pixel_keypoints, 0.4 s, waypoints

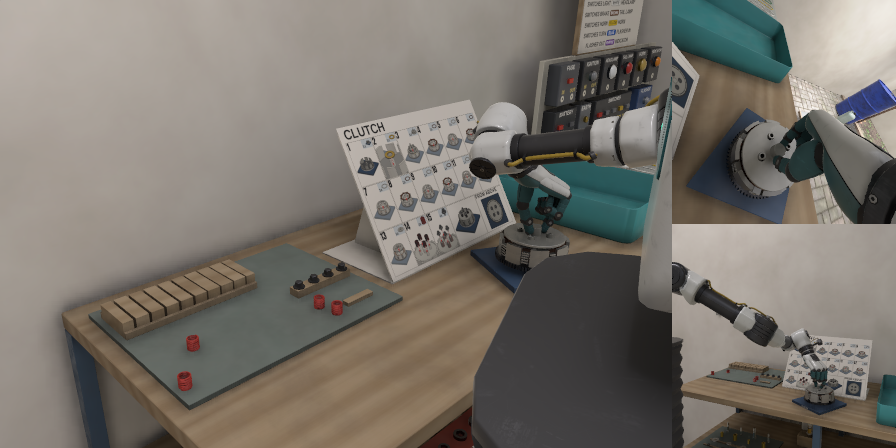R 373 6 1117, 0 92 39, 97 -9 23, 5, tips 16 34 124, 16 63 125, 6 45 63, -10 43 56, -22 42 51. Base. Camera 512, -1 -93 -37

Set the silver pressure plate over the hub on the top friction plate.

R707416502693507502702507501t505535482i507466483m500499501r500500500l501499501 B500500500
